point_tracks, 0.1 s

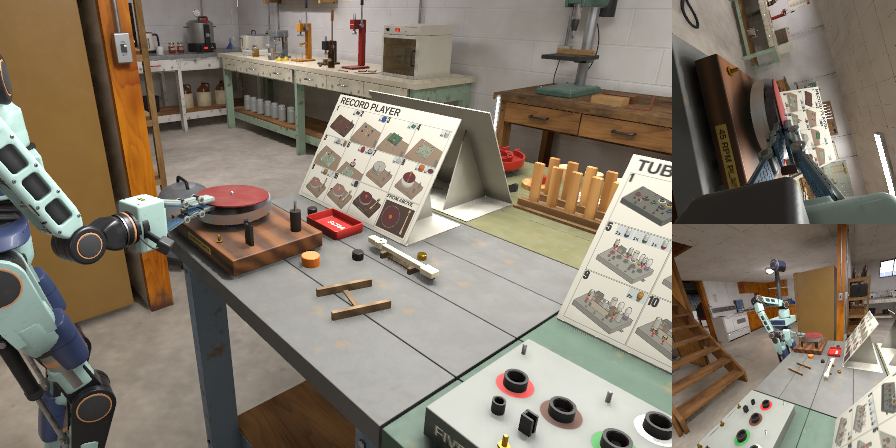R -284 -43 1066, 56 -27 78, 4 -93 -35, 4. Base. Camera 487, 0 -92 -40
0: (156.7, 217.7, 0.972)
1: (203.8, 208.2, 1.070)
2: (203.1, 197.6, 1.061)
base: (0.000, 0.000, 0.000)

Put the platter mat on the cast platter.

0: (156.4, 215.9, 0.970)
1: (203.8, 209.5, 1.071)
2: (202.8, 192.8, 1.057)
